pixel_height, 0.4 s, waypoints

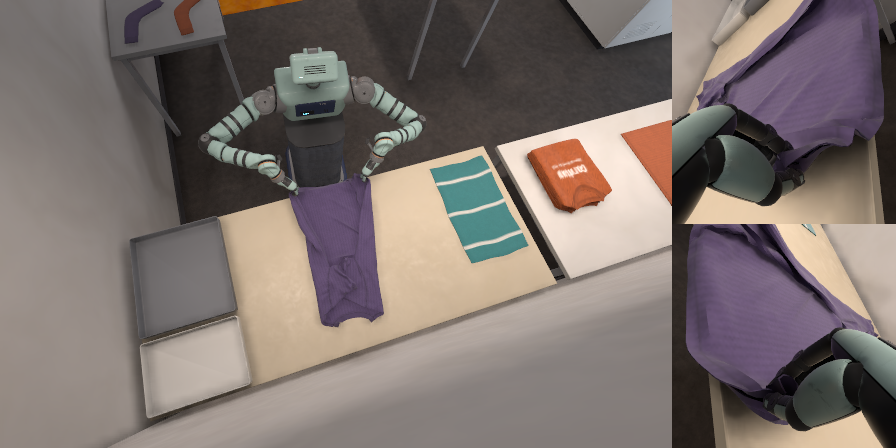R -167 1354 651, 0 100 0, 86 0 -51, 1, tips 14 35 103, 16 49 105, 4 48 104. L 175 1349 730, 1 100 0, 56 0 83, 1, tips 14 -36 103, 18 -49 105, 4 -49 104. Base. Camera 1430, 2 94 34, 100 -3 0

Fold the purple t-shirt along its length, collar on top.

R298187084500505501499t502514494i500489496m499496498 L357175089501498501499t501486494i499512495m500505498 B500500500
